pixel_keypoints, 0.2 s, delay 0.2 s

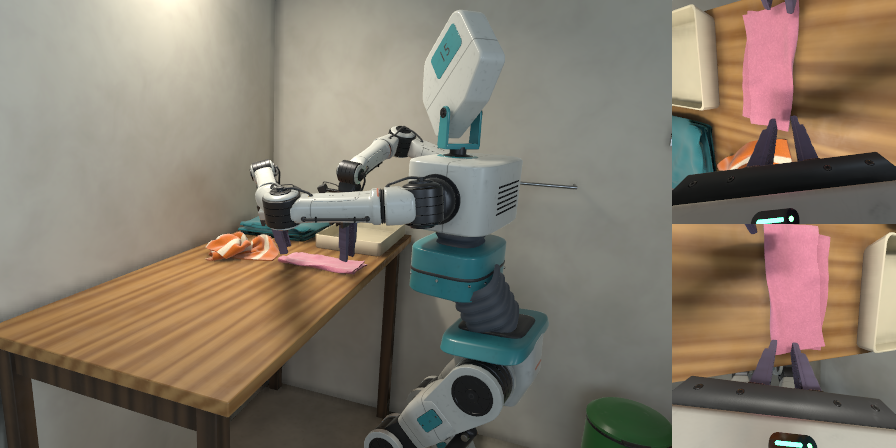R 33 90 1499, -2 90 44, 55 -36 75, 26. L -156 69 1550, 18 83 52, -17 55 -82, 26. Base. Camera 1290, 4 -97 -23

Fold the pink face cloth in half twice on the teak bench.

R514485524506544518518536518 L442480507450537504450521510
